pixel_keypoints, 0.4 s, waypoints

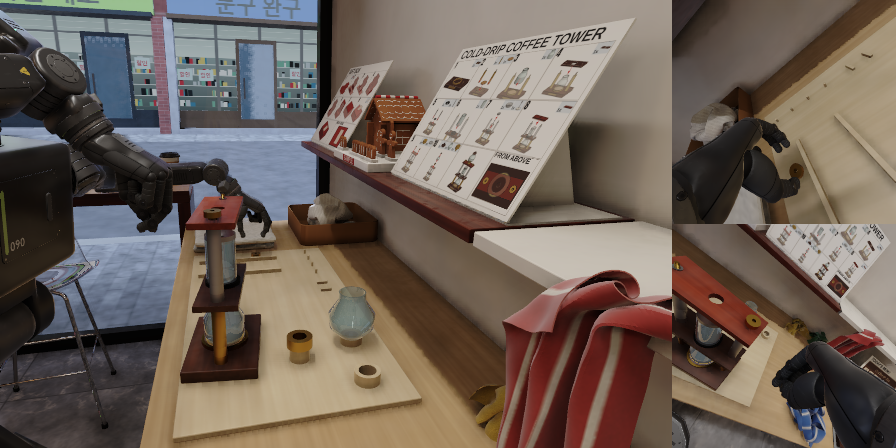R -275 2 661, -2 96 27, 99 -3 16, 0, tips 15 52 119, 24 49 125, 5 39 118, -10 43 56, -22 41 51. L -263 29 1421, -2 96 26, -96 5 -26, 46, tips 15 -16 124, 24 -77 125, 6 -77 125, -10 -40 66, -22 -39 59. Base. Camera 1281, 2 -96 -27

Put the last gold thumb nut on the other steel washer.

R306377499308500500322499500t506526482i493481489m500494496r500500500l501499501 L419474525407529523431526528t500499500i500500500m500500500r500499500l500500500 B500500500
